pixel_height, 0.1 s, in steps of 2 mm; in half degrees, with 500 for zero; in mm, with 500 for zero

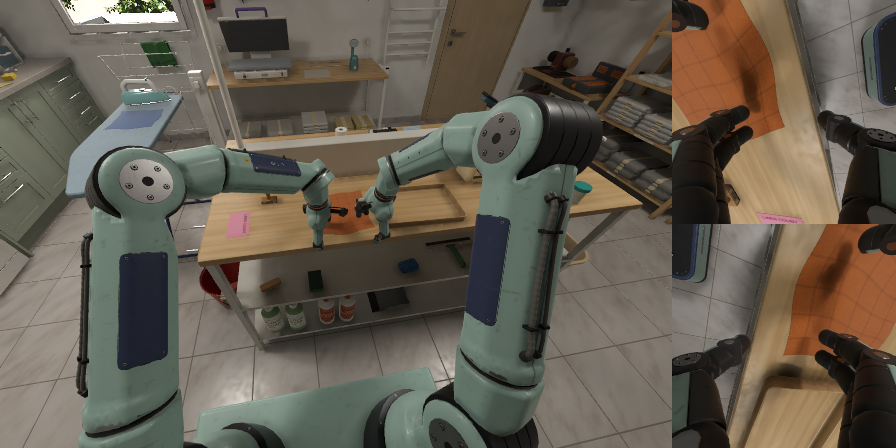R 119 649 616, -11 97 23, -40 -26 88, 89, tips 0 -56 177, 15 55 178, -15 55 178. L -48 649 586, 2 96 26, -9 26 -96, 89, tips 0 56 177, 15 -55 178, -15 -55 178. Camera 1585, 0 72 69, 100 0 0

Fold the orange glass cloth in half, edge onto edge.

R369226463500500500502t500500500i500501500m500501500 L321232463500500500501t500500500i500499500m500499500
